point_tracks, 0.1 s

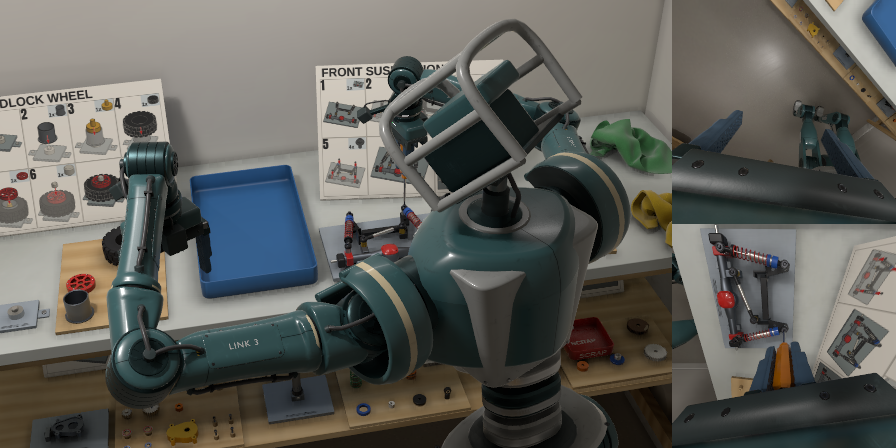R 142 -121 1984, 3 81 58, -40 -53 75, 20. L -252 85 1458, 4 81 58, 79 -38 49, 110. Base. Camera 1213, -3 -81 -58
0: (404.0, 114.4, 1.914)
1: (407.5, 169.7, 1.969)
2: (398.7, 160.4, 1.999)
10: (159.1, 214.4, 1.388)
11: (206.5, 261.6, 1.489)
12: (132.5, 296.4, 1.426)
base: (0.000, 0.000, 0.000)

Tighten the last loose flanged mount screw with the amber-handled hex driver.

0: (404.2, 113.6, 1.914)
1: (408.3, 168.2, 1.971)
2: (398.9, 160.9, 1.996)
10: (159.3, 214.1, 1.388)
11: (206.7, 261.4, 1.489)
12: (132.7, 296.2, 1.426)
